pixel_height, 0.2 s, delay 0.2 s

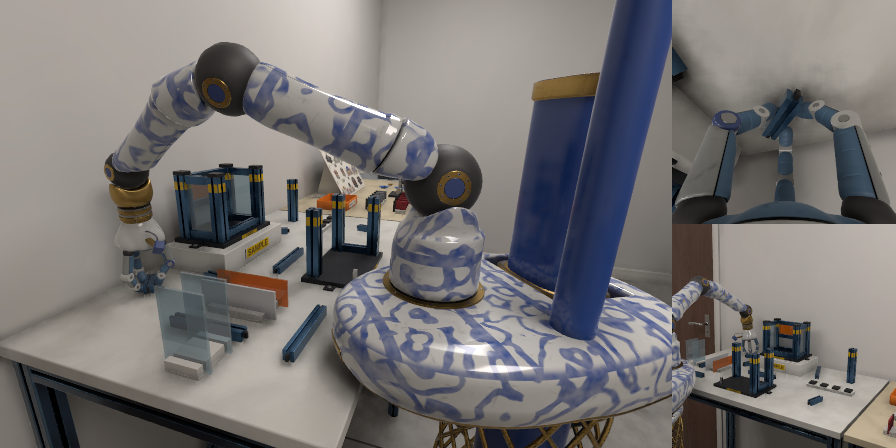R -412 335 691, -4 99 11, -94 0 -33, 27, tips 0 -18 147, 19 13 146, -19 14 147. Base. Camera 355, 0 28 96, 100 -1 0

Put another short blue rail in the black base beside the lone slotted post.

R147276028500500500485t500513493i498490497m503490497 B500500500
